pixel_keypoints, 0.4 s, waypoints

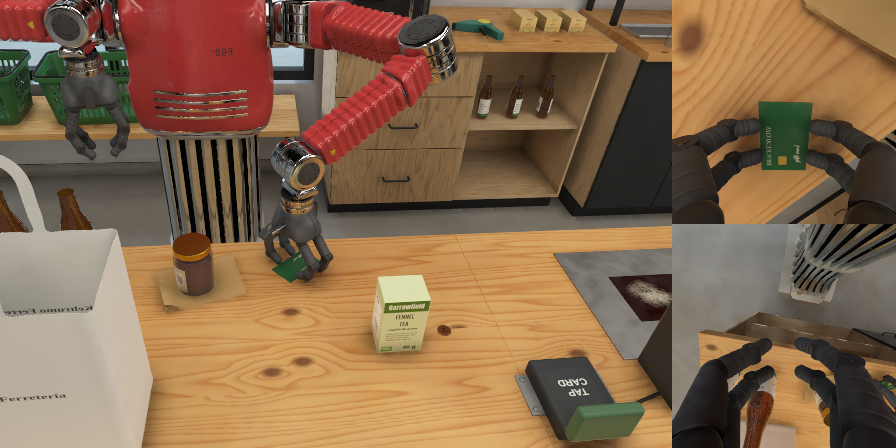R -444 -148 1054, -5 80 60, 94 -16 29, 24, tips 18 -20 147, 18 20 147, -18 20 146, -18 -20 147. L -79 85 1093, -6 80 60, -74 -44 51, 46, tips 18 32 132, 18 -30 131, -18 -30 131, -18 31 131. Camera 730, 5 -80 -60

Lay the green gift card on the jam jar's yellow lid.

R254294500257385501278381499i500500500m500501500r500500500 L457415432448489434467506439t500497500i500507498m500506498r500494498
